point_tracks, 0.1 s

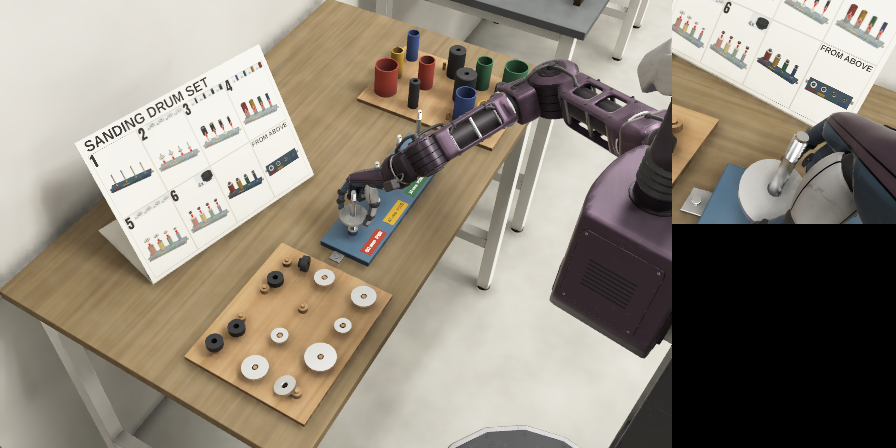R 34 -22 1425, -26 82 51, -75 -50 42, 34, tips 12 6 104, 13 69 105, 5 38 53, -9 35 47, -18 35 43. Base. Camera 1107, 0 -67 -74
0: (370.0, 158.0, 1.364)
1: (363.3, 218.4, 1.413)
2: (341.8, 204.6, 1.436)
3: (0.012, 0.006, 0.104)
4: (0.013, 0.069, 0.105)
5: (0.005, 0.038, 0.053)
6: (-0.009, 0.035, 0.047)
7: (-0.018, 0.035, 0.043)
base: (0.000, 0.000, 0.000)

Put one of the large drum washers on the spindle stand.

0: (369.6, 169.0, 1.384)
1: (359.9, 226.2, 1.436)
2: (344.6, 216.2, 1.453)
3: (0.013, 0.016, 0.104)
4: (0.013, 0.058, 0.104)
